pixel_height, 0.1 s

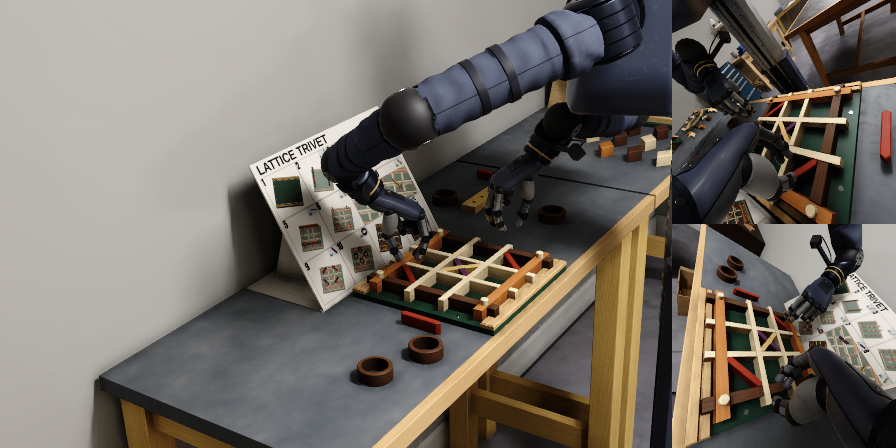R 296 777 1773, -4 100 1, -97 -4 -24, 18, tips 15 30 124, 23 64 125, 7 64 125, -10 40 66, -21 39 59. L 90 788 1682, 6 100 0, -99 6 -15, 18, tips 15 -30 124, 24 -64 125, 6 -64 125, -10 -40 66, -21 -39 60. Base. Camera 866, -2 39 92, 100 6 0

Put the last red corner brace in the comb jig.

R507214088499493500501t500500500i500500500m500500500r500500500l501500500 L408251084500496500499t500500500i500500500m500500500r500500500l500500500 B500500500
